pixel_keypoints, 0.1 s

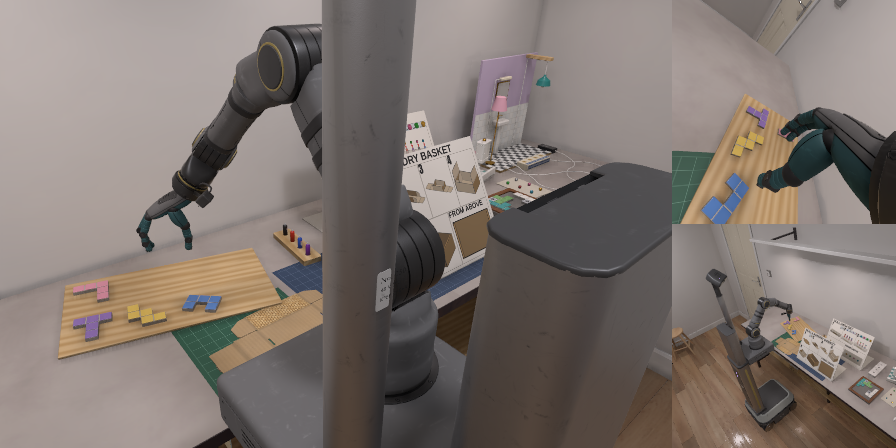R -320 40 921, -1 89 46, -100 1 -4, 60, tips 12 3 104, 18 75 105, 3 75 105. Base. Camera 636, 1 -89 -46

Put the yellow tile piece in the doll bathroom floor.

R293475510328554517281561501t500500500i500500500m500500500 B500500500
